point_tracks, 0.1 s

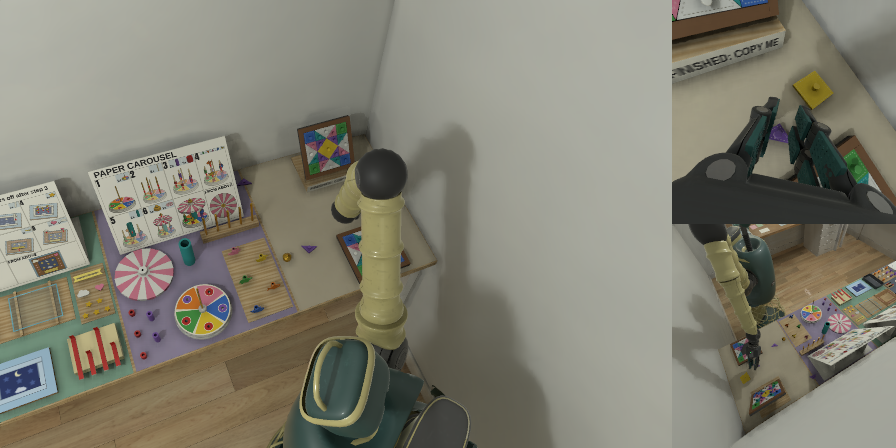R 58 -63 1917, 13 -8 99, 94 33 -9, 25. Base. Camera 2452, 10 -51 -85
0: (348.0, 206.8, 1.798)
1: (345.7, 202.9, 1.919)
2: (357.7, 207.1, 1.915)
base: (0.000, 0.000, 0.000)

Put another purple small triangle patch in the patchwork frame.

0: (347.4, 208.1, 1.806)
1: (345.1, 204.2, 1.926)
2: (357.0, 208.4, 1.922)
